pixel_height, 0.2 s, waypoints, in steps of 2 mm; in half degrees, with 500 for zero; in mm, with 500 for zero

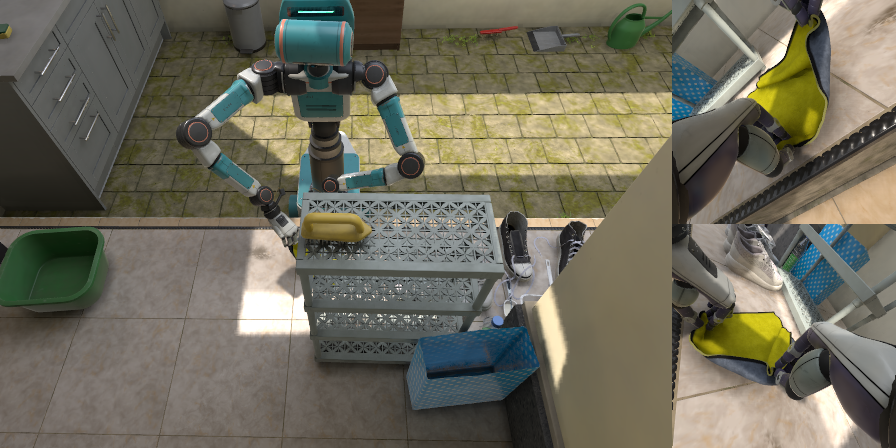R -210 1478 948, 6 100 -6, 73 -8 -68, 0, tips 15 43 119, 21 56 121, 4 57 121, -13 52 119, -27 54 107. L -70 1565 1029, 0 100 -1, 2 1 100, 2, tips 17 -43 118, 21 -59 122, 4 -60 121, -12 -59 120, -28 -61 107. Camera 1580, -2 82 57, 100 3 0

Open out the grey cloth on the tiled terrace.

R292238052500500500500t502511496i499491497m500498499r500500500l500500500 L329232010501500500498t500493497i499506498m500502500r500501500l500501500
